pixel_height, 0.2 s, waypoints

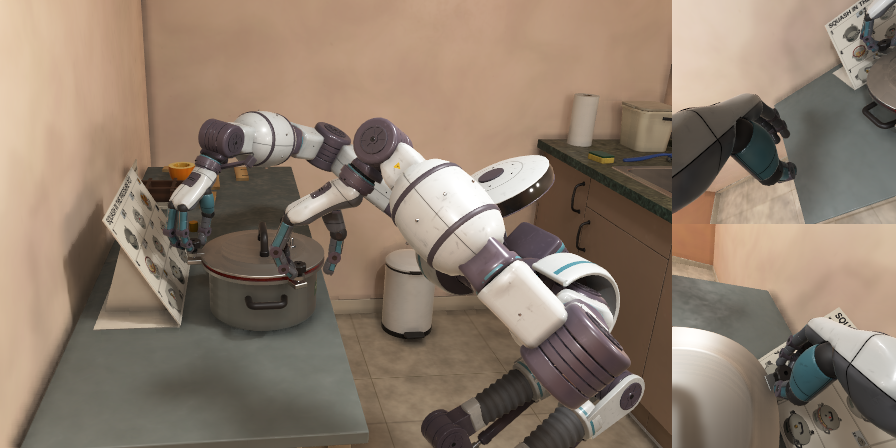R -312 584 1449, 1 100 0, -63 1 -77, 25, tips 21 34 153, 34 79 154, 8 80 154. L -29 482 1097, 0 100 0, 98 0 18, 47, tips 22 -24 153, 34 -91 155, 9 -91 154. Base. Camera 762, 1 34 94, 100 -4 0

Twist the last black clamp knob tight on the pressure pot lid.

R192240178501543501485t503524493i498490497m500488496 L309265279500500500501t500500500i501500500m500499500 B500500500
